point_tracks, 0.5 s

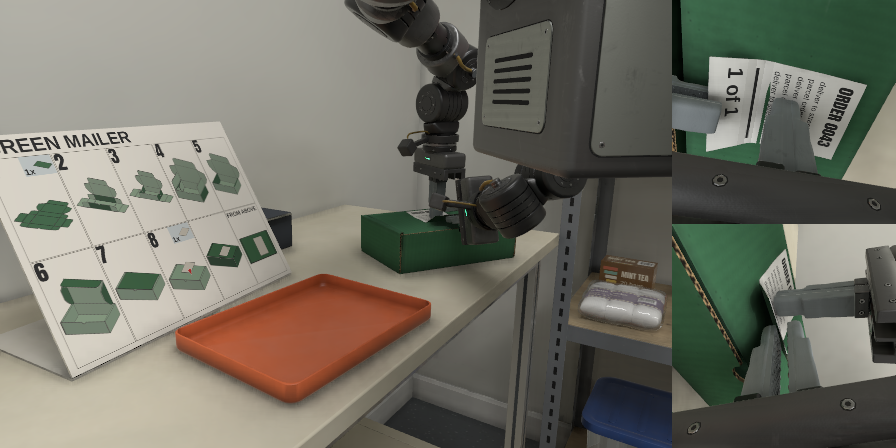R 216 -19 983, -20 3 98, -10 -99 1, 8. L 196 -23 1038, 0 97 26, -37 -24 89, 0. Base. Camera 308, -1 -97 -23
0: (482.6, 208.8, 0.865)
1: (452.6, 220.1, 0.983)
2: (451.0, 205.1, 0.983)
10: (438.3, 149.8, 1.006)
11: (432.3, 210.1, 1.047)
12: (437.9, 212.3, 1.029)
base: (0.000, 0.000, 0.000)

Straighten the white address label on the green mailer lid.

0: (493.9, 205.8, 0.832)
1: (461.6, 218.1, 0.949)
2: (459.9, 202.0, 0.949)
10: (437.9, 151.9, 1.009)
11: (432.0, 212.0, 1.049)
12: (437.6, 214.3, 1.031)
